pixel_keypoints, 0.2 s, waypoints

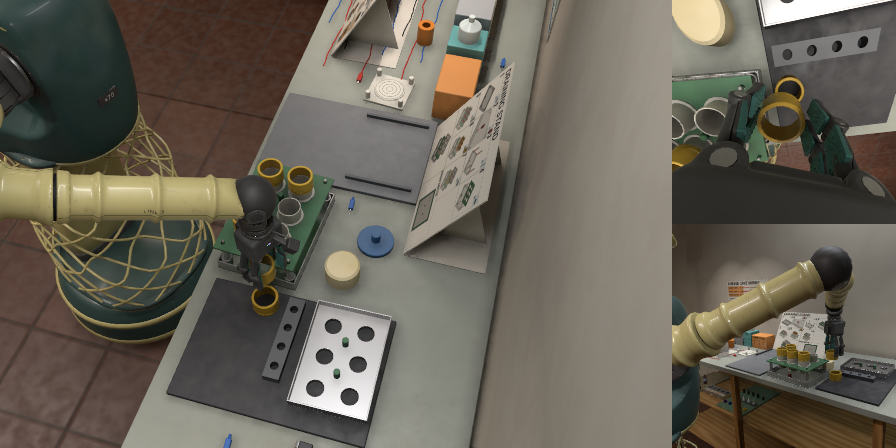R -147 90 1412, 1 58 81, -65 62 -44, 56. Camera 1354, -1 -58 -82

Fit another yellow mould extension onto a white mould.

R430475510448512507423539513
